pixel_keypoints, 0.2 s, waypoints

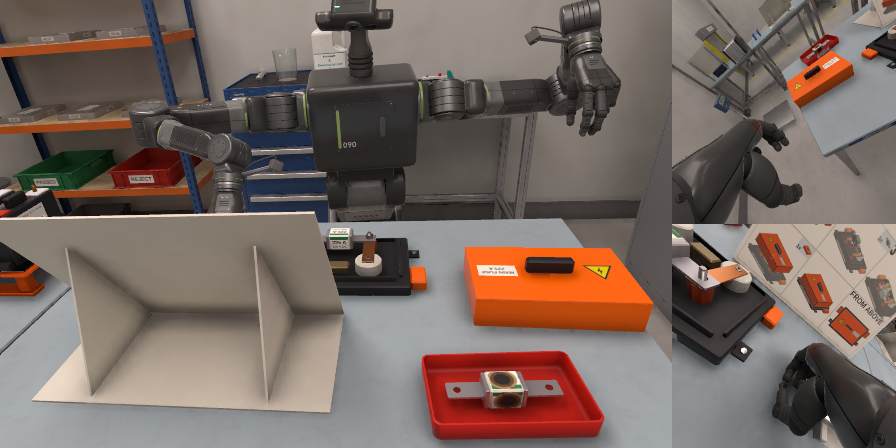R -205 70 920, 7 88 46, -8 47 -88, 3, tips 17 33 106, 18 58 107, 6 44 74, -10 40 65, -21 39 59. L 509 -209 909, 7 88 46, 1 -46 89, 58, tips 15 -10 124, 24 -83 125, 7 -83 125, -10 -41 66, -21 -39 59. Base. Camera 467, -8 -88 -46

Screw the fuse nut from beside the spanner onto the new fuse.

R392473501404545498401552504t501503499i501497499m501500498r500500498l501500498 L752260500731342503751359497t500500500i500500500m500500500r500500500l500500499 B500500500
